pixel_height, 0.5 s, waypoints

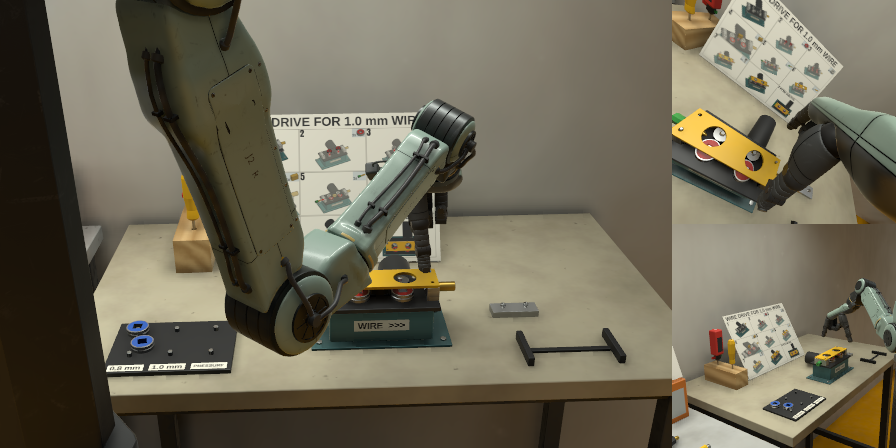R 130 543 1111, 4 100 1, -1 -1 100, 83, tips 19 -13 148, 20 125 148, 8 53 90, -13 48 80. Base. Camera 699, 0 42 91, 100 1 0

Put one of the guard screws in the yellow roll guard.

R439251136498522497477t500518501i500486502m500500499r500500500 B500500500
